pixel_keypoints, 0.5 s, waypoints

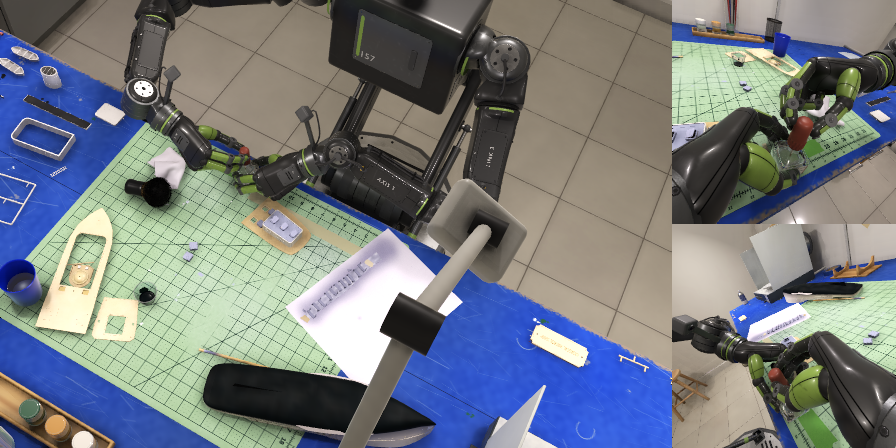R -197 -145 1536, 83 14 54, 22 81 -55, 13, tips 18 35 124, 25 65 126, 7 62 125, -10 43 56, -22 42 50. L -186 -112 1586, -65 -11 75, 62 -65 44, 35, tips 15 -22 124, 24 -71 125, 7 -73 125, -10 -43 56, -22 -42 51. Camera 2110, 8 -50 -86

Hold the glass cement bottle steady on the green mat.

R349366507404387500404398505t498517494i498489497m499492497r500500500l501500500 L445425500418410498404428502t502476494i499512497m499513496r500500500l500500500
